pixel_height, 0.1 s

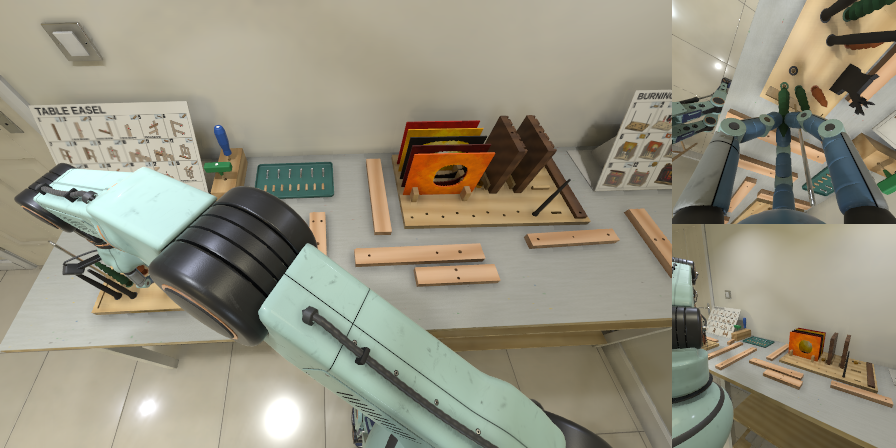R -375 571 255, 2 100 1, -5 -1 100, 6, tips 0 -11 146, 9 5 146, -10 5 146. Base. Camera 742, 0 84 55, 100 0 0

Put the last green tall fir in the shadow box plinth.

R160269169500500500494t500514492i482491488m519491487 B500500500
